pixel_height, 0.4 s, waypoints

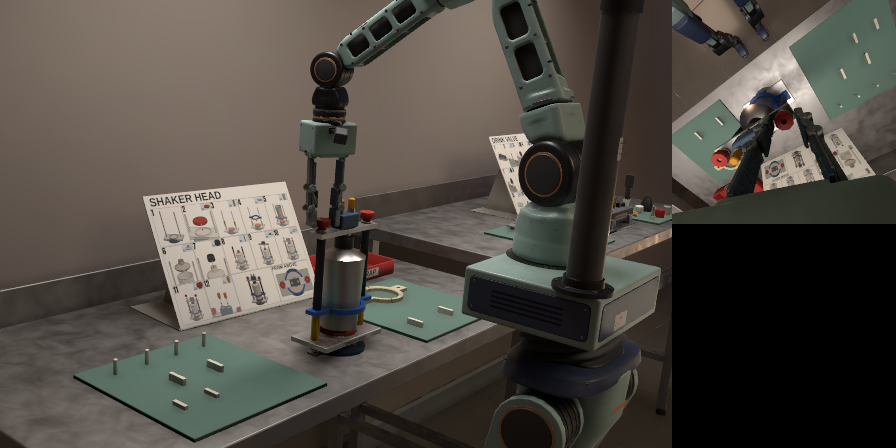R -3 338 1566, 0 100 0, -85 0 -53, 38. Base. Camera 619, 1 22 98, 100 -7 0

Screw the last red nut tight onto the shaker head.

R322214281500439500500 B500500500
